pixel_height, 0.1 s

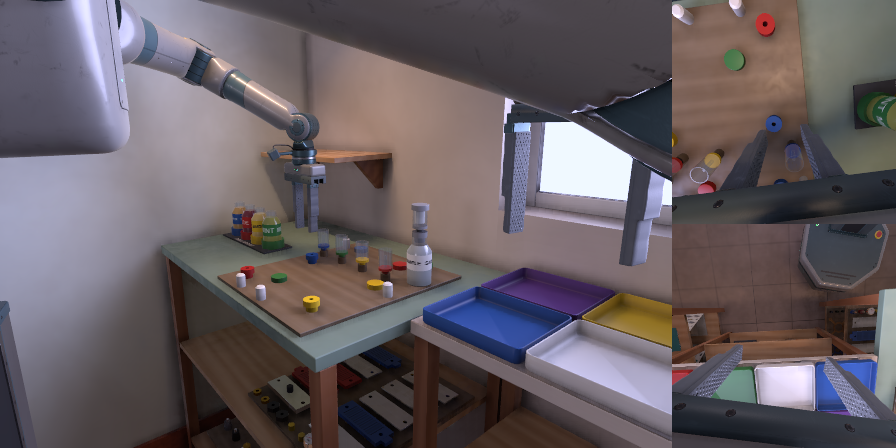R 243 122 441, 0 100 0, -43 0 90, 128. L -87 264 1116, -1 100 0, -61 -1 79, 53. Base. Camera 374, -1 23 97, 100 3 0

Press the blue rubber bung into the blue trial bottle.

R564234252500500500500 L310241068499500499504 B500500500
